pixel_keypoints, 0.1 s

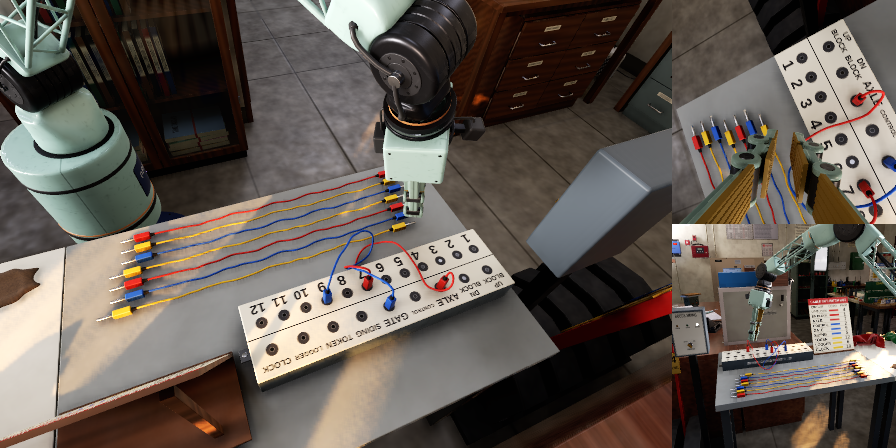R 148 -42 680, 17 42 89, -18 90 -39, 19. Base. Camera 700, 5 -62 -79

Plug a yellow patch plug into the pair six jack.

R573427519575452520575480526 B500500500
